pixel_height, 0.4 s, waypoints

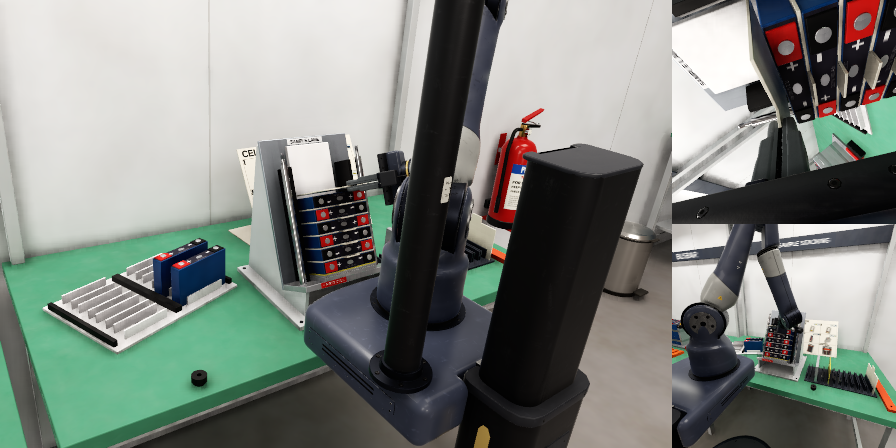R 72 403 1155, -88 36 30, 25 90 -36, 2. Base. Camera 704, 3 40 92, 100 -8 0

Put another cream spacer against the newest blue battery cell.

R346188286500500500499 B500499500
